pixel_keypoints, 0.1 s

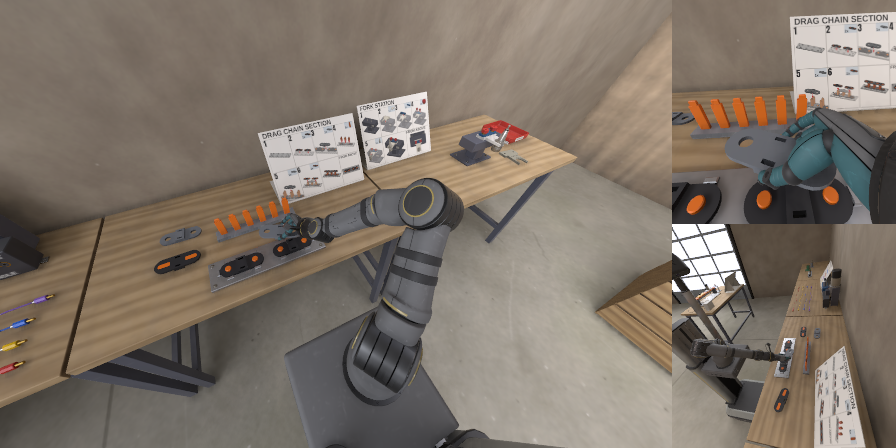R -190 23 784, -73 48 49, -6 -75 66, 35, tips 13 6 105, 13 69 105, 5 38 52. Base. Head -26 49. Camera 685, 0 -66 -75

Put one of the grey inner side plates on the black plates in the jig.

R460489505438527496437513483t500515499i501486498m500500500 E501500
